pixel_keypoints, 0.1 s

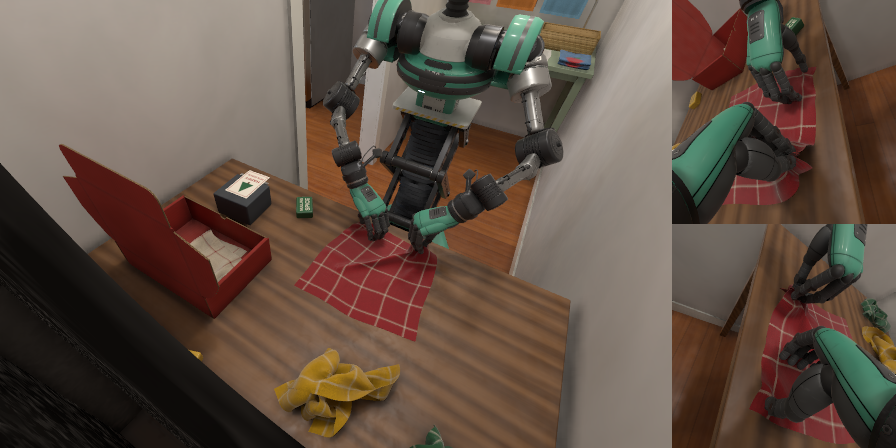R 101 8 957, -4 72 69, 66 54 -53, 54, tips 15 12 124, 21 81 125, 4 81 125, -12 82 122, -28 84 110. L 223 48 881, -4 72 70, 99 13 -7, 0, tips 14 -36 125, 20 -49 125, 4 -48 125, -13 -47 121, -28 -49 109. Base. Camera 694, 4 -71 -70

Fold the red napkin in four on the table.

R539457505526496502542514507t500500500i500500500m500500500r500500500l500500500 L594474500589526500578525500t502485495i500505498m500502499r500500500l500500500
